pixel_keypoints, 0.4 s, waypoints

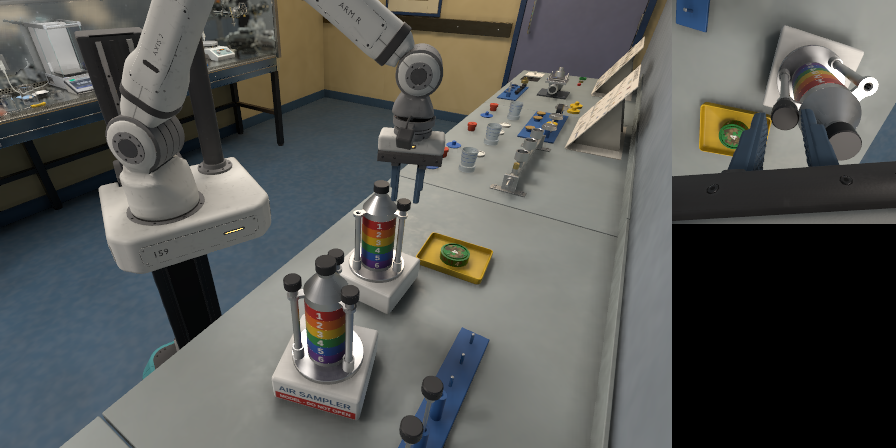R 132 -56 727, 0 83 56, -97 -12 19, 30. Base. Camera 613, 0 -83 -56

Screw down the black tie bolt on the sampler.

R575366501575449528560463475 B500500500
